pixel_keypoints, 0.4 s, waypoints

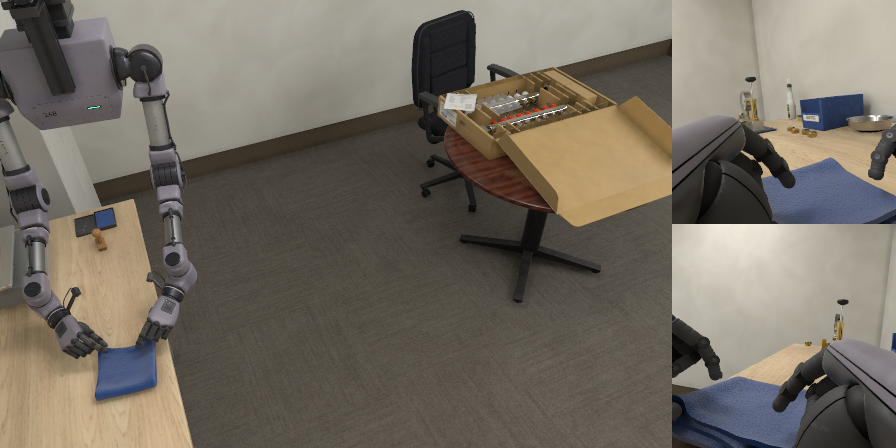R -669 355 1604, 73 60 34, 28 19 -94, 25, tips 15 19 124, 23 74 126, 5 44 74, -11 40 66, -27 37 60. L -552 335 1606, -48 87 12, -15 -21 97, 25, tips 15 -19 124, 23 -74 126, 5 -43 74, -11 -40 66, -27 -37 60. Base. Camera 1322, -4 -76 -65

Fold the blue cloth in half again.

R227646490266668501265683498t500500500i500501499m500500500r500500500l499500500 L335546498321592509320602517t500499500i500500500m500500500r500500500l499500500
